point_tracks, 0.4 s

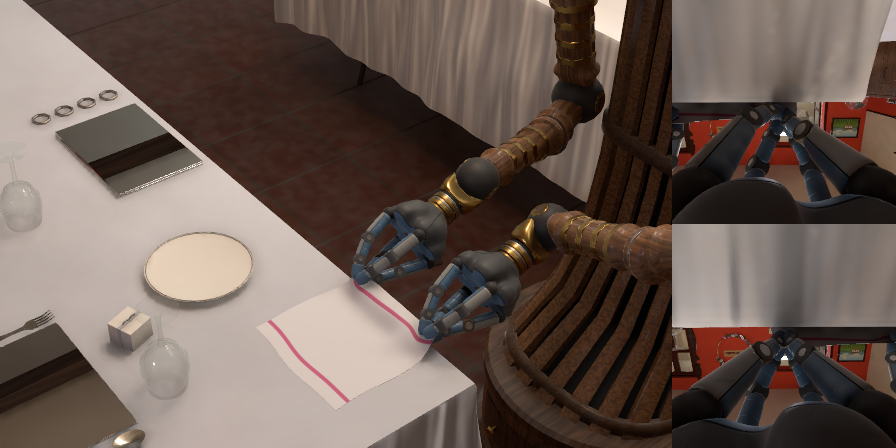R 51 93 1990, -74 62 -24, 23 -10 -97, 1, tips 0 -7 182, 10 2 184, -2 13 182, -11 3 180. L 161 180 1874, -75 62 -24, 63 78 7, 0, tips 0 5 181, 13 0 182, -1 -10 180, -14 -5 181. Camera 2076, -1 -79 -61
0: (412.5, 233.3, 2.019)
1: (362.0, 275.6, 2.000)
2: (365.0, 275.0, 1.980)
3: (0.000, -0.007, 0.182)
4: (0.010, 0.002, 0.184)
5: (-0.002, 0.013, 0.182)
6: (-0.011, 0.003, 0.180)
10: (482.2, 285.0, 1.903)
11: (434.9, 335.0, 1.875)
12: (427.5, 325.8, 1.874)
13: (0.000, 0.005, 0.181)
14: (0.013, 0.000, 0.182)
15: (-0.001, -0.010, 0.180)
16: (-0.014, -0.005, 0.181)

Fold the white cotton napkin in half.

0: (412.7, 232.4, 2.018)
1: (362.2, 274.7, 1.999)
2: (365.1, 274.1, 1.979)
3: (0.000, 0.023, 0.164)
4: (-0.034, 0.001, 0.155)
5: (0.000, -0.025, 0.154)
6: (0.024, 0.000, 0.155)
10: (482.2, 284.1, 1.902)
11: (434.9, 334.1, 1.874)
12: (427.5, 324.9, 1.872)
13: (0.000, -0.023, 0.164)
14: (-0.024, 0.000, 0.154)
15: (0.000, 0.025, 0.153)
16: (0.022, 0.000, 0.155)
